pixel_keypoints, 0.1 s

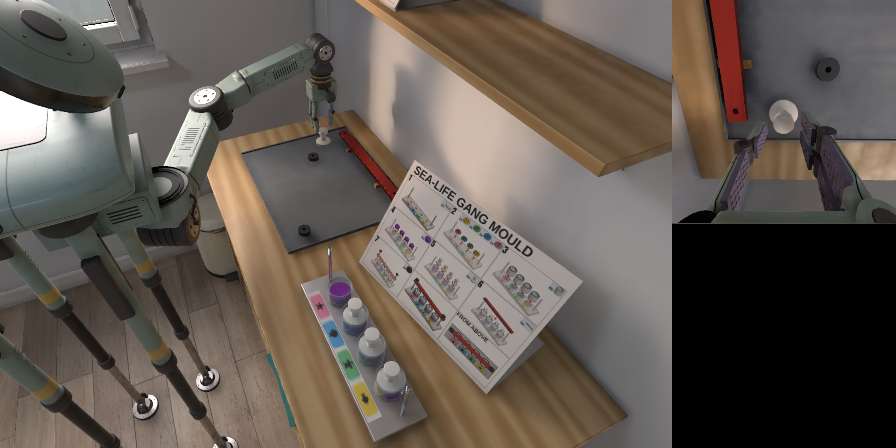R -44 -337 1395, 1 70 72, -91 30 -28, 42. Base. Camera 853, -1 -70 -72

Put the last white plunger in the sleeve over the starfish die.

R485298502494345501477351502 B500500500
